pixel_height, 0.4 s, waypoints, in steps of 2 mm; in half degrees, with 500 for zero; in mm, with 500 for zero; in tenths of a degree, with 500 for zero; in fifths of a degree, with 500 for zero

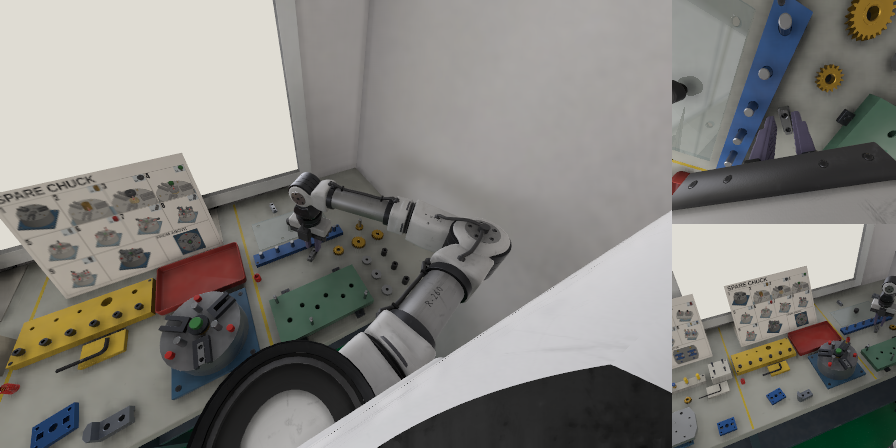R -71 569 413, 0 100 0, 91 0 -41, 22. Base. Head -26 49. Camera 1461, 0 75 66, 100 0 0

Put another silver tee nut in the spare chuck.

R313248436500500500500 B500500500
